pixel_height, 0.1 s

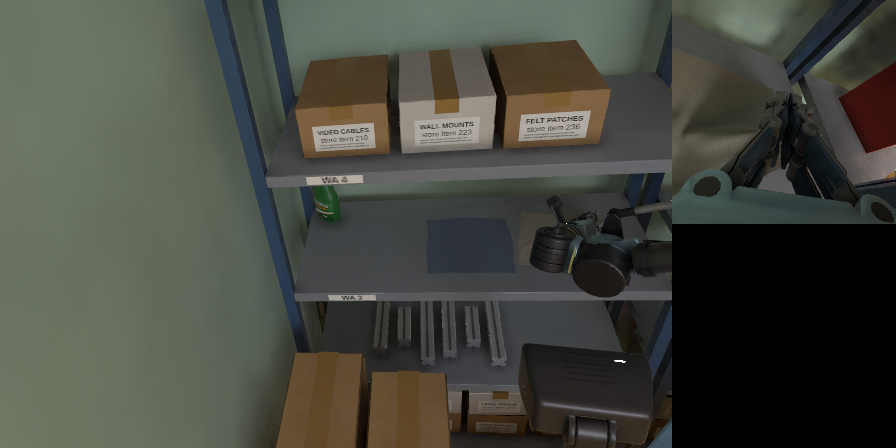R 514 855 992, 63 34 70, 77 -43 -48, 2. Camera 958, -8 62 78, 99 12 0

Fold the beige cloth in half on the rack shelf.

R576214119491493485498
